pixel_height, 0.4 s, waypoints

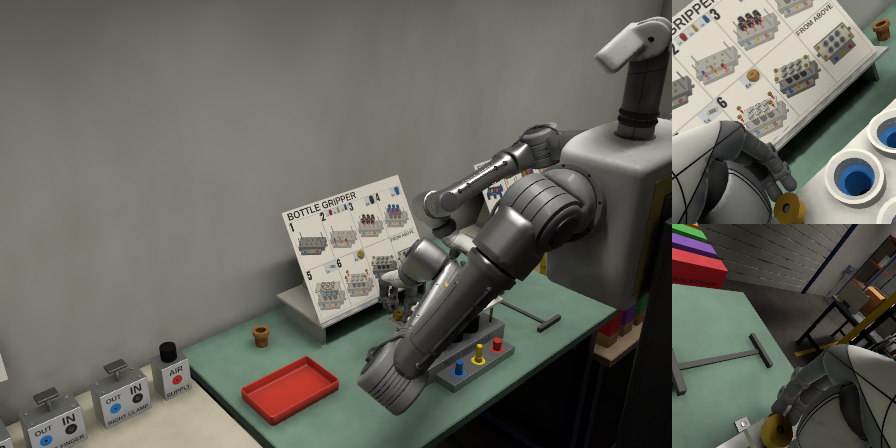R 344 870 1518, 0 100 0, 95 0 -31, 33, tips 15 26 134, 26 75 136, 7 75 135, -11 44 71. L 149 869 1351, 0 100 0, 51 0 -86, 33, tips 15 -26 134, 26 -75 136, 7 -75 135, -11 -43 71. Base. Camera 1016, 0 42 91, 100 1 0

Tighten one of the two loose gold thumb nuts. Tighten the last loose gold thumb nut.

R466277146500503500485t501509500i500493500m500491500r500500499 L398311146500503500486t501492500i500508499m500509500r500500500 B500500500
